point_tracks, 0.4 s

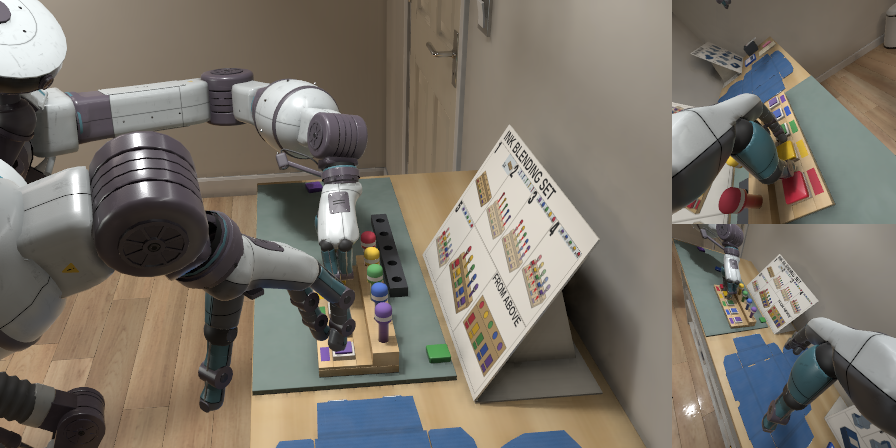R -63 134 750, 3 88 47, 74 -34 59, 119, tips 21 -14 152, 30 130 154, 6 130 155. L 0 100 1310, 4 89 46, -10 -45 89, 20, tips 21 -30 153, 25 -85 155, 9 -56 79. Base. Camera 763, -3 -88 -48
0: (262.7, 253.9, 0.693)
1: (213.1, 391.5, 0.709)
2: (324.1, 328.9, 0.790)
3: (0.021, -0.014, 0.152)
4: (0.030, 0.130, 0.154)
5: (0.006, 0.130, 0.155)
10: (332.4, 219.0, 1.255)
11: (333.8, 274.9, 1.328)
12: (336.1, 287.1, 1.292)
13: (0.021, -0.030, 0.153)
14: (0.025, -0.085, 0.155)
15: (0.009, -0.056, 0.079)
base: (0.000, 0.000, 0.000)

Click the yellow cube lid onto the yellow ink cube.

0: (262.9, 253.9, 0.693)
1: (213.4, 391.5, 0.709)
2: (324.3, 328.9, 0.790)
3: (0.021, -0.013, 0.152)
10: (334.3, 199.3, 1.234)
11: (335.5, 256.8, 1.308)
12: (338.1, 269.8, 1.269)
13: (0.021, -0.026, 0.153)
15: (0.009, -0.056, 0.081)
